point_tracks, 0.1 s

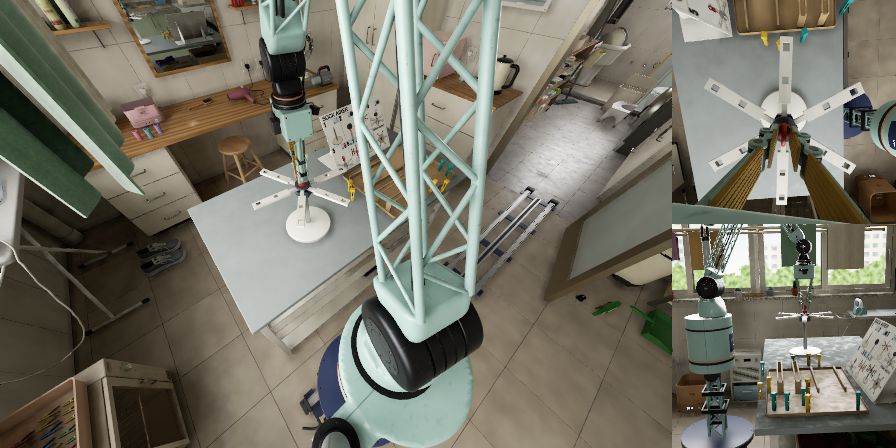R -124 -175 785, 0 62 79, 45 70 -55, 22. Base. Camera 1643, 0 -61 -79
0: (294.9, 142.1, 0.690)
1: (297.6, 169.5, 0.796)
2: (301.9, 176.5, 0.773)
base: (0.000, 0.000, 0.000)

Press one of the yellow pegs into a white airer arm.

0: (294.3, 138.3, 0.680)
1: (297.1, 166.6, 0.786)
2: (301.5, 173.6, 0.763)
